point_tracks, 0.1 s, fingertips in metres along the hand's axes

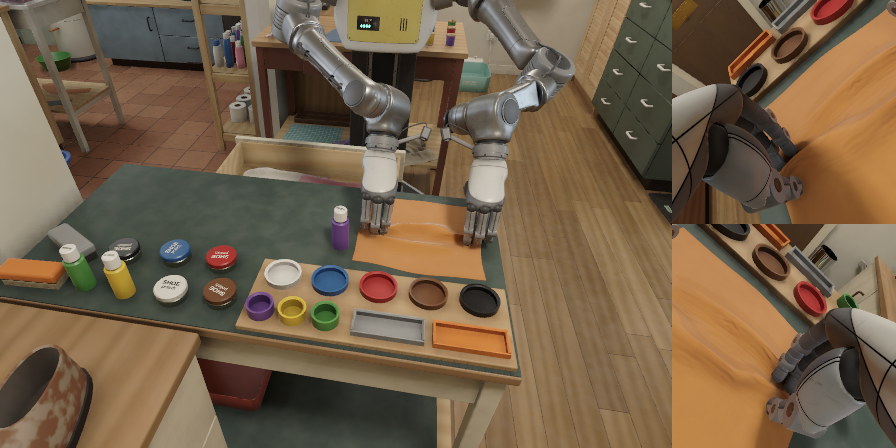R 89 -3 893, -7 77 64, -12 63 -77, 15, tips 17 38 133, 24 71 135, 6 68 135, -11 64 131. L 274 16 870, 6 78 62, 22 -62 76, 19, tips 16 -35 134, 25 -74 136, 6 -66 136, -11 -66 131. Base. Camera 1376, 0 -78 -63
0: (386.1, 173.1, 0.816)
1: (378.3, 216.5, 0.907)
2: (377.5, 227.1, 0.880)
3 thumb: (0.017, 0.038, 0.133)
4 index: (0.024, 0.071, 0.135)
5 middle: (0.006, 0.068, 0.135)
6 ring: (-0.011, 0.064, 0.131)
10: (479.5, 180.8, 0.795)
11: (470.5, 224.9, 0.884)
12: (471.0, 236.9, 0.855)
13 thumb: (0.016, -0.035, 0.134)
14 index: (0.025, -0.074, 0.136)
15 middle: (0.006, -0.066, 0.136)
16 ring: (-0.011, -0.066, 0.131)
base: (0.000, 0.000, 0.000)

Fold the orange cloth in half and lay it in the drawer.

0: (387.4, 174.6, 0.822)
1: (378.9, 217.7, 0.912)
2: (378.3, 227.8, 0.886)
3 thumb: (0.016, 0.038, 0.134)
4 index: (0.025, 0.071, 0.135)
5 middle: (0.006, 0.063, 0.135)
6 ring: (-0.011, 0.062, 0.131)
10: (478.3, 183.0, 0.802)
11: (469.9, 227.9, 0.888)
12: (470.2, 237.0, 0.865)
13 thumb: (0.017, -0.043, 0.132)
14 index: (0.024, -0.065, 0.134)
15 middle: (0.006, -0.062, 0.134)
16 ring: (-0.011, -0.063, 0.131)
